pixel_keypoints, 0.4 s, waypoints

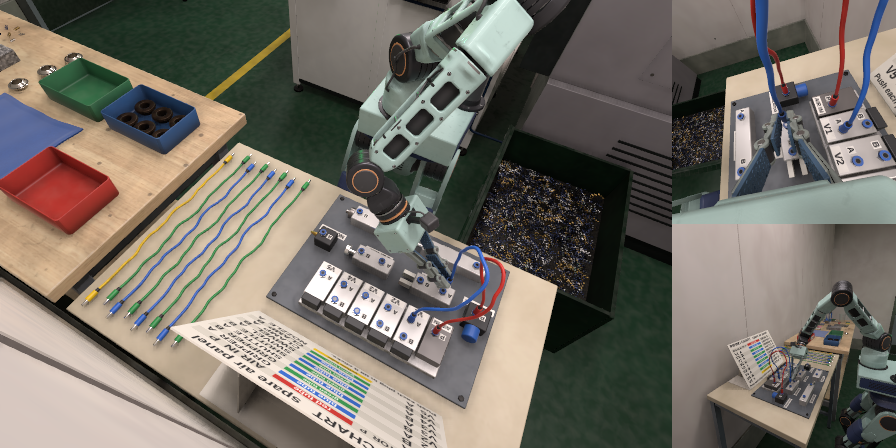R 217 107 778, 59 70 40, -49 71 -52, 11. Base. Camera 1651, 4 -57 -82

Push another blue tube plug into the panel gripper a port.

R570523525603576516599586524
